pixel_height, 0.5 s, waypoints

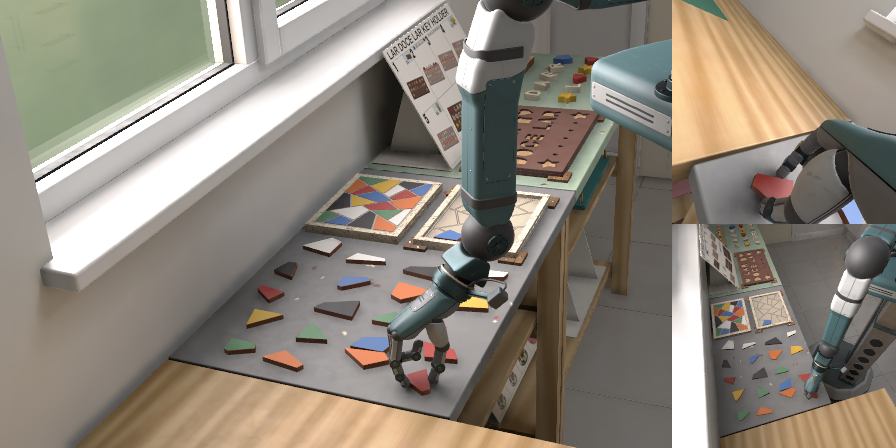R 54 851 1198, -1 99 -13, -99 -2 -11, 15, tips 15 25 124, 16 66 125, 6 43 69. Base. Camera 866, -4 44 90, 100 8 0

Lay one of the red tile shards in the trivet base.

R417375015490513500485t501503500i500496500m500500501 B501500500
